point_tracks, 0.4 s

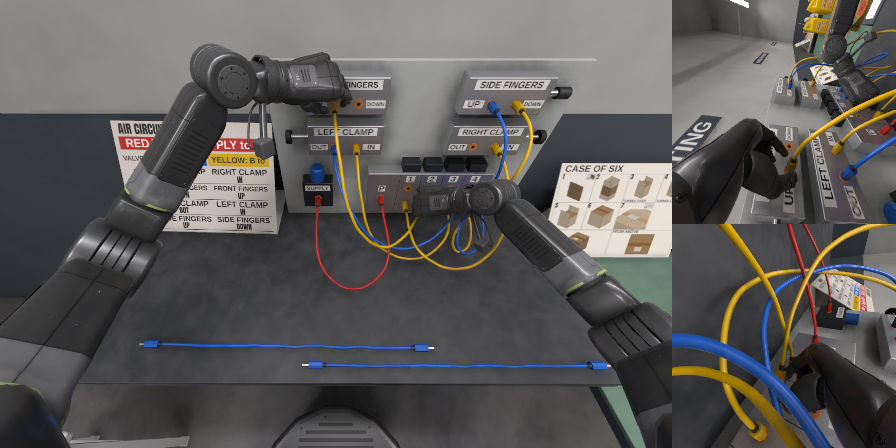R 241 -45 758, 14 -8 99, -98 9 15, 0, tips 28 42 121, 15 62 126, 7 45 62, -10 43 56, -22 42 51. L -5 -230 538, 23 -11 97, -94 22 25, 13, tips 15 -27 124, 15 -66 125, 6 -43 74, -10 -40 66, -21 -39 59. Base. Head 0 48. Camera 619, 0 -67 -75
0: (431.7, 207.9, 0.640)
1: (426.6, 206.2, 0.757)
2: (419.1, 207.0, 0.760)
3: (0.028, 0.042, 0.121)
4: (0.015, 0.062, 0.126)
5: (0.007, 0.045, 0.062)
6: (-0.010, 0.043, 0.056)
7: (-0.022, 0.042, 0.051)
10: (313.3, 80.9, 0.422)
11: (324.5, 107.7, 0.542)
12: (340.4, 102.1, 0.534)
13: (0.015, -0.027, 0.124)
14: (0.015, -0.066, 0.125)
15: (0.006, -0.043, 0.074)
16: (-0.010, -0.040, 0.066)
17: (-0.021, -0.039, 0.059)
base: (0.000, 0.000, 0.000)
head: (0.000, 0.838)

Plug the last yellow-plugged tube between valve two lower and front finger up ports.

0: (431.7, 207.9, 0.640)
1: (426.6, 206.2, 0.757)
2: (419.1, 206.9, 0.760)
3: (0.024, 0.058, 0.114)
4: (0.018, 0.042, 0.119)
7: (-0.021, 0.042, 0.051)
10: (315.2, 84.4, 0.427)
11: (325.8, 109.7, 0.547)
12: (341.6, 104.0, 0.539)
13: (0.016, -0.027, 0.124)
15: (0.006, -0.043, 0.073)
17: (-0.022, -0.039, 0.059)
